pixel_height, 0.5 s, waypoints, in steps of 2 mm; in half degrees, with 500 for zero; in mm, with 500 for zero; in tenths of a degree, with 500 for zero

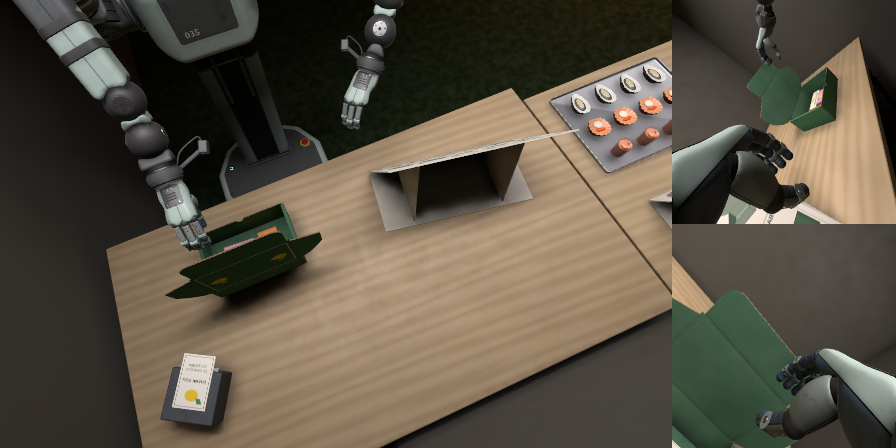R -311 676 249, 13 94 -31, 36 -33 -87, 40, tips 13 13 104, 17 65 106, 3 66 105, -11 66 102. L -7 757 575, -10 97 -24, 40 26 88, 31, tips 12 -18 104, 18 -61 105, 3 -61 105, -11 -61 102. Base. Camera 1732, -6 93 36, 100 6 0

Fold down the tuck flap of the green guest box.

R205256539496500498499t500501500i500500500m500500500r500500500 L351118487t500500500i500500500m500500500r500500500 B500500500
